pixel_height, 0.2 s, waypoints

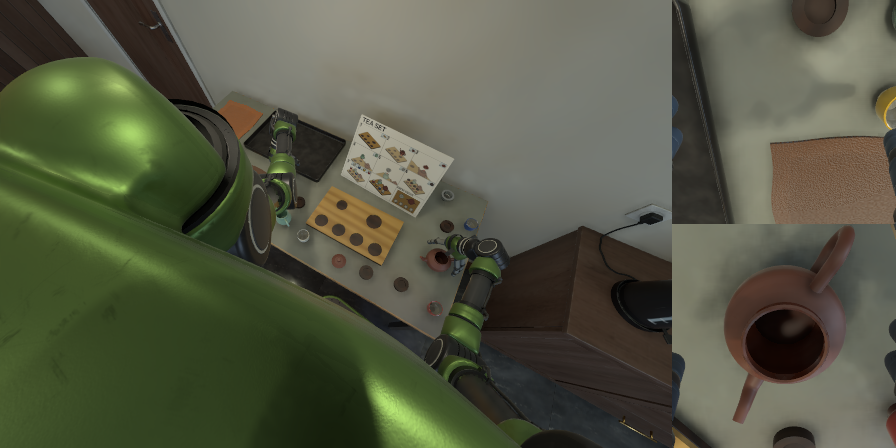R 421 882 261, -1 100 0, 53 0 -85, 126, tips 0 -75 146, 12 74 147, -12 74 147. L -224 826 624, 0 100 0, -61 0 -80, 126, tips 0 75 145, 12 -74 147, -12 -74 147. Base. Head 37 65. Camera 967, 0 91 42, 100 0 0

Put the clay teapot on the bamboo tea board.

R438258044500500500500i500500500 L284172141
